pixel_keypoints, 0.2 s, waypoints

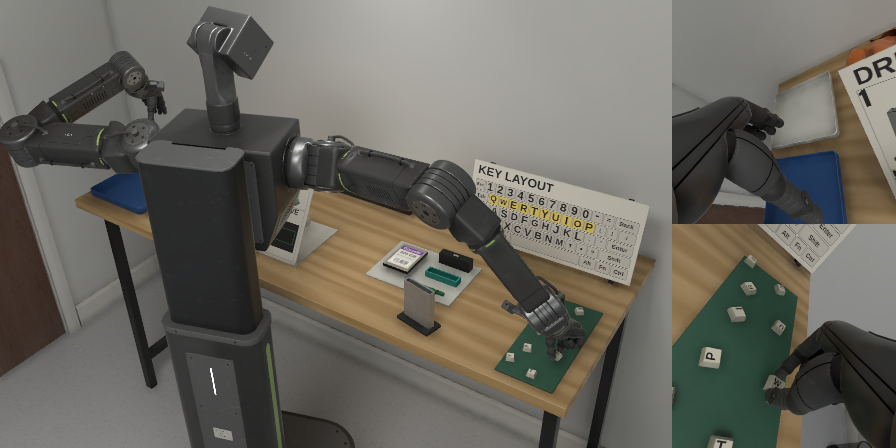R 450 259 1514, 4 84 54, 76 -38 53, 5, tips 12 26 105, 13 50 106, 5 37 60, -8 34 53, -18 33 48. L -478 -281 1986, 4 84 54, -12 54 -83, 81, tips 13 10 103, 18 -89 104, 3 -90 105, -11 -90 102, -24 -88 86. Base. Camera 1096, -5 -84 -54

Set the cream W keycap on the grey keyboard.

R721606502712677503717671501t500505500i501495498m500500500r500500500l500500500 L313278500
